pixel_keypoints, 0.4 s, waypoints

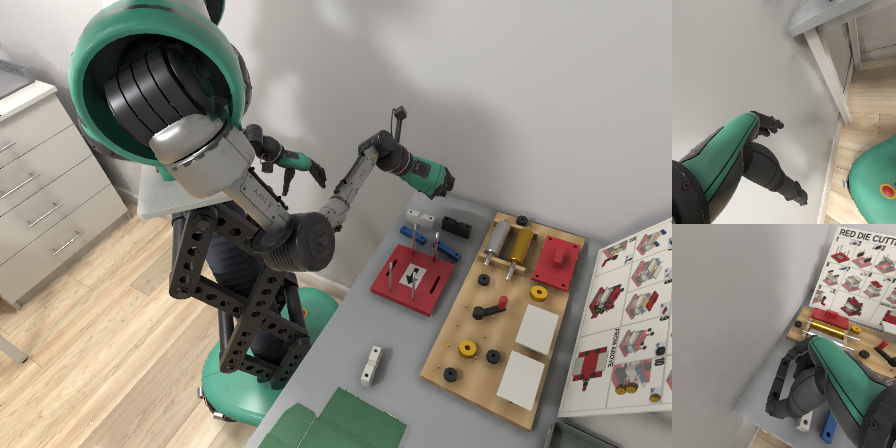R 241 -98 1053, 28 28 92, 90 24 -35, 44, tips 15 5 125, 15 84 125, 6 43 68, -10 40 61, -21 39 55. L -96 -107 1273, 9 69 72, -97 24 -10, 96, tips 15 12 123, 21 -106 124, 4 -106 125, -13 -107 122, -28 -104 102. Base. Camera 1579, -9 -69 -72

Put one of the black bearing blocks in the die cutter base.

R589417376583445389604452393t501519499i501482498m500500497r500501497l500501497 L461397500448452500486439500
